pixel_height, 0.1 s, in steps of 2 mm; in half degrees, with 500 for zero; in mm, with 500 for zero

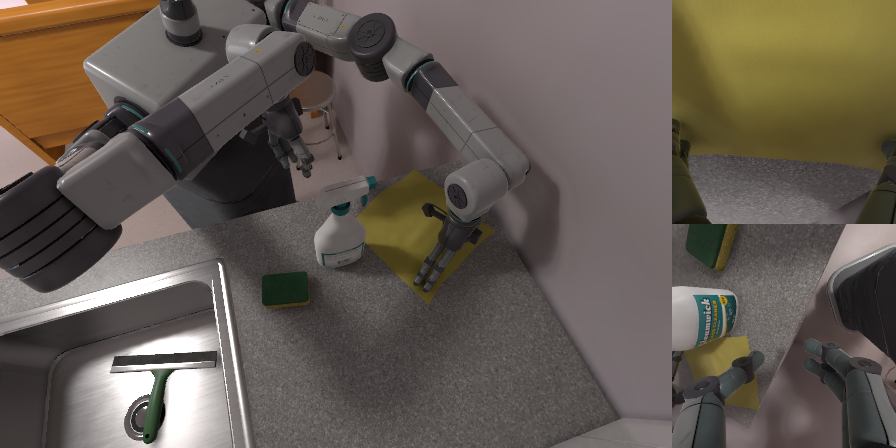R -87 560 441, 17 97 -19, -65 26 71, 43, tips 0 -30 146, 12 29 147, -12 29 147. L 251 694 286, 10 99 -12, 70 2 71, 126, tips 0 102 125, 12 -104 128, -12 -101 129. Camera 1602, -1 88 47, 100 1 0

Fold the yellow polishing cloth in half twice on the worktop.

R296164521500500500499t500500500i500500500m500500500 L448255454500500500500t500499501i500500501m500499499
